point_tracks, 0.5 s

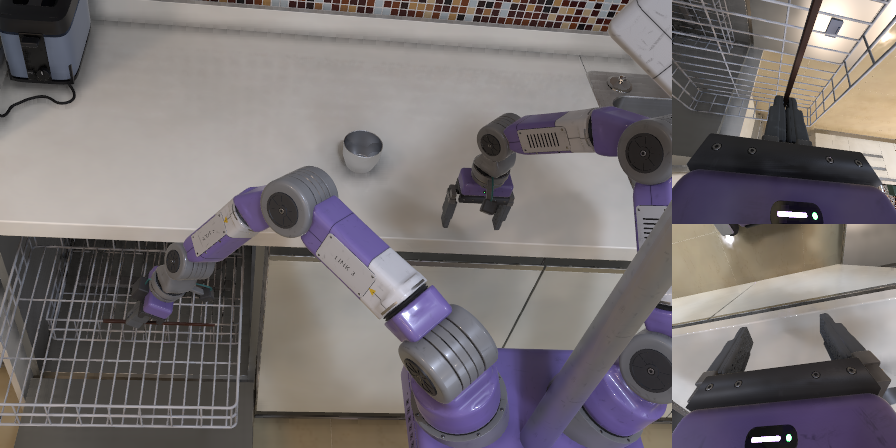R 269 -8 1532, -12 65 75, -99 -4 -12, 94. L -398 187 1531, -60 54 59, 3 75 -66, 6. Camera 2052, 12 -66 -75
0: (486.4, 176.8, 1.443)
1: (498.1, 220.4, 1.539)
2: (442.4, 217.8, 1.526)
10: (162.6, 287.8, 1.460)
11: (133.6, 322.8, 1.523)
12: (135.5, 312.1, 1.540)

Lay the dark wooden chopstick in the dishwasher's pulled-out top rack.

0: (486.4, 176.8, 1.443)
1: (498.1, 220.4, 1.539)
2: (442.3, 217.8, 1.526)
10: (159.9, 326.5, 1.524)
11: (132.3, 359.4, 1.586)
12: (133.8, 348.4, 1.603)
